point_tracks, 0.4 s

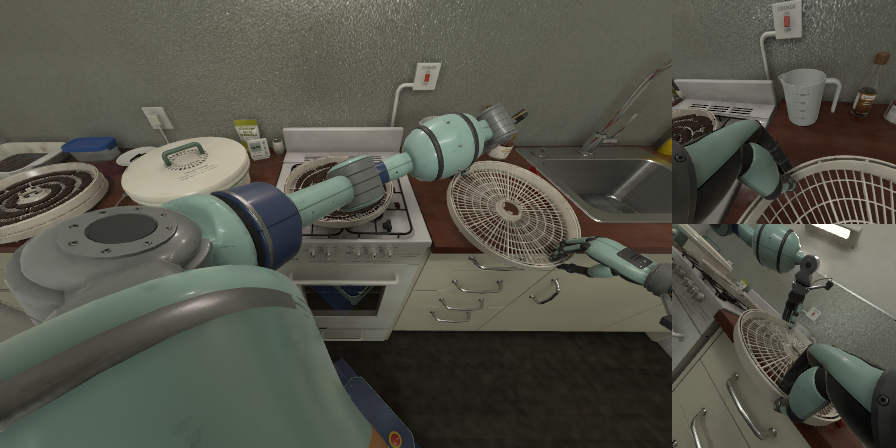R 544 92 543, -9 29 95, -42 -88 23, 4, tips 15 38 124, 20 57 125, 4 57 126, -13 56 122. L 371 -161 674, 43 54 72, 50 52 -69, 5, tips 16 -33 125, 21 -52 125, 4 -54 125, -12 -49 121. Camera 1375, -1 -69 -72
0: (624.6, 253.0, 0.429)
1: (562.4, 265.5, 0.541)
2: (556.0, 256.3, 0.546)
3: (0.015, 0.038, 0.124)
4: (0.020, 0.057, 0.125)
5: (0.004, 0.057, 0.126)
6: (-0.013, 0.056, 0.122)
10: (456.7, 136.9, 0.587)
11: (461.8, 171.1, 0.666)
12: (454.6, 168.1, 0.683)
13: (0.016, -0.033, 0.125)
14: (0.021, -0.052, 0.125)
15: (0.004, -0.054, 0.125)
16: (-0.012, -0.049, 0.121)

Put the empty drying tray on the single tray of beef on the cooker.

0: (633.3, 246.6, 0.416)
1: (569.2, 262.2, 0.527)
2: (563.2, 254.5, 0.532)
3: (0.021, 0.077, 0.100)
4: (0.020, 0.033, 0.113)
5: (0.005, 0.042, 0.118)
6: (-0.012, 0.049, 0.119)
10: (456.4, 136.4, 0.588)
11: (461.0, 170.5, 0.667)
12: (455.2, 168.1, 0.681)
13: (0.023, -0.079, 0.098)
14: (0.019, -0.029, 0.113)
15: (0.005, -0.044, 0.120)
16: (-0.012, -0.046, 0.119)
